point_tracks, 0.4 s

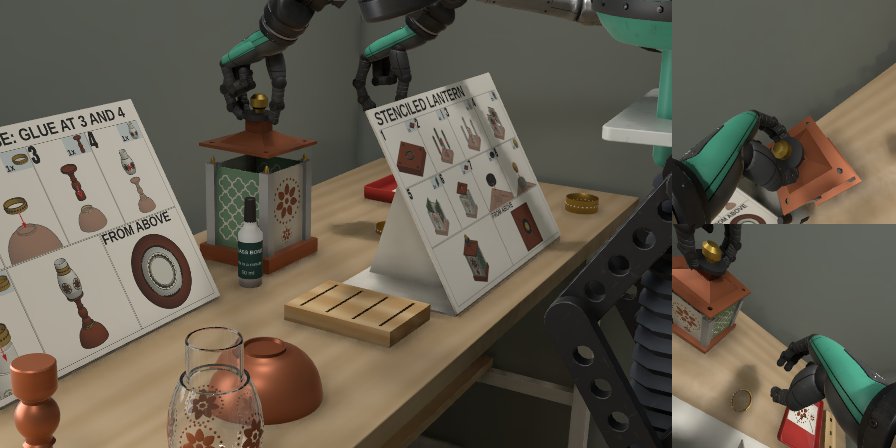R 76 -196 1655, -2 95 30, -89 -16 44, 32, tips 15 23 125, 24 70 126, 7 70 125, -10 40 66, -21 39 59. L -118 -168 1520, 0 94 34, 81 19 -55, 43, tips 14 -16 124, 23 -75 126, 6 -74 124, -10 -43 56, -22 -42 51. Camera 525, 2 -95 -30
0: (384.4, 29.5, 1.619)
1: (396.1, 105.3, 1.643)
2: (367.1, 101.9, 1.666)
3: (0.015, 0.023, 0.125)
4: (0.024, 0.070, 0.126)
5: (0.007, 0.070, 0.125)
6: (-0.010, 0.040, 0.066)
7: (-0.021, 0.039, 0.059)
10: (254.2, 30.9, 1.479)
11: (272.9, 113.9, 1.502)
12: (240.5, 108.4, 1.537)
13: (0.014, -0.016, 0.124)
14: (0.023, -0.075, 0.126)
15: (0.006, -0.074, 0.124)
16: (-0.010, -0.043, 0.056)
17: (-0.022, -0.042, 0.051)

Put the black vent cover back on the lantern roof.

0: (384.5, 30.0, 1.619)
1: (396.2, 105.8, 1.643)
2: (367.3, 102.4, 1.666)
3: (0.015, 0.024, 0.124)
4: (0.024, 0.070, 0.125)
6: (-0.010, 0.041, 0.065)
7: (-0.022, 0.040, 0.059)
10: (253.2, 39.4, 1.482)
11: (268.6, 121.4, 1.510)
12: (243.7, 117.0, 1.536)
13: (0.016, -0.043, 0.118)
14: (0.022, -0.063, 0.124)
15: (0.006, -0.060, 0.121)
17: (-0.021, -0.041, 0.051)
